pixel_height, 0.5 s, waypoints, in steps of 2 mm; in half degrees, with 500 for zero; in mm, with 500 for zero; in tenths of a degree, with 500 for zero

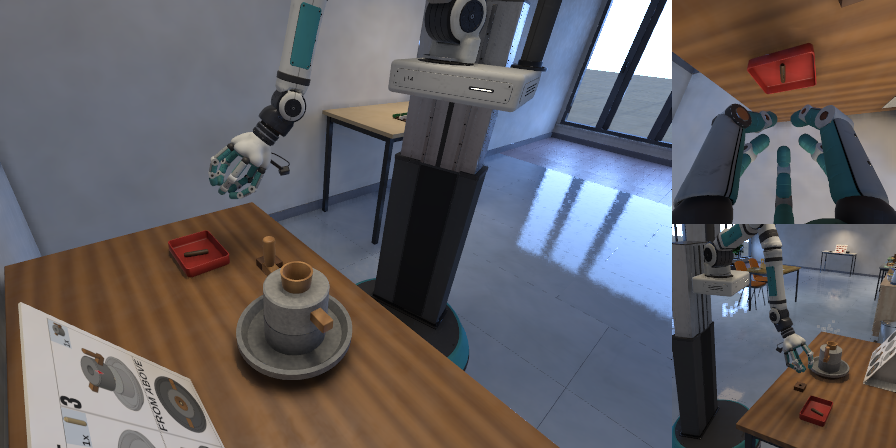R -249 363 782, -59 77 -25, -35 -52 -78, 38, tips 0 -27 146, 26 -8 146, 16 22 147, -16 21 147, -26 -8 146. Base. Camera 1297, 3 50 87, 100 -7 0

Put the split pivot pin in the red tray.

R225184469500500500501t500500500i500500500m500500500r500500500l500500500 B500500500
